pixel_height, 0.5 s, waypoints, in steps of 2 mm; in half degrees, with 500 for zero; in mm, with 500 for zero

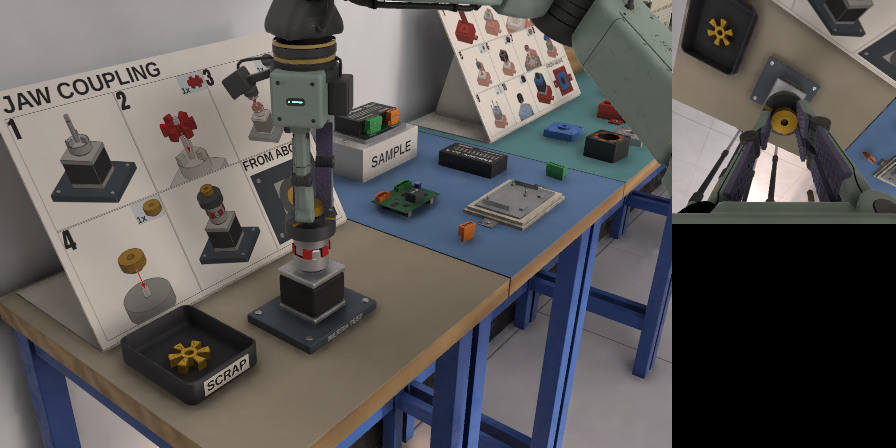R -33 319 699, 0 100 0, 19 0 98, 28. Camera 1322, 0 45 89, 100 1 0

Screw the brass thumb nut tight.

R309197502500623500490
